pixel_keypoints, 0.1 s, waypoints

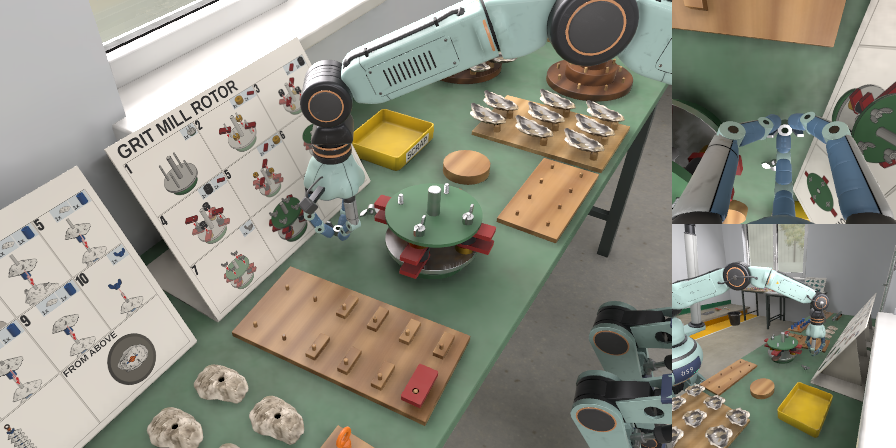R 4 8 1014, 6 76 64, -58 -50 65, 12, tips 0 -13 146, 12 7 147, -14 7 146. Base. Camera 1441, -6 -76 -65

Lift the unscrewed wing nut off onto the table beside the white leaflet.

R498438517506527520499517512t500504498i493498497m507496496 B500499500
